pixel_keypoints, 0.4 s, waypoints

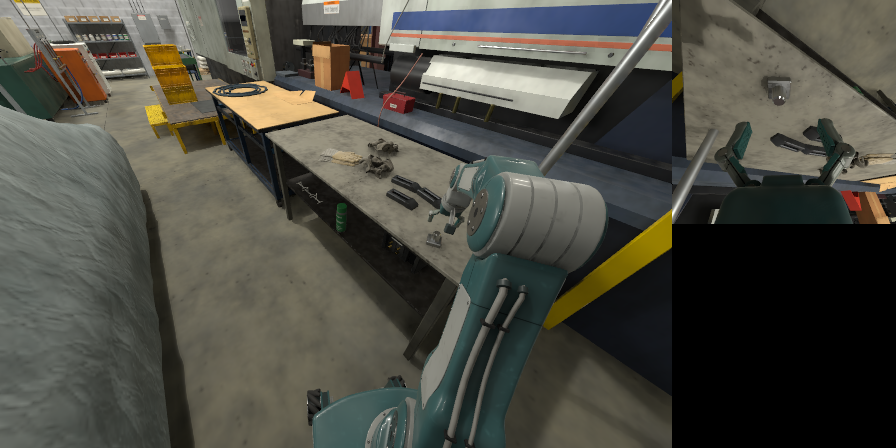R 349 -3 734, 8 55 83, -95 -22 24, 70. Base. Head -8 42. Camera 630, 0 -74 -67

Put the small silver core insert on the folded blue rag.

R620468546621507537594496541
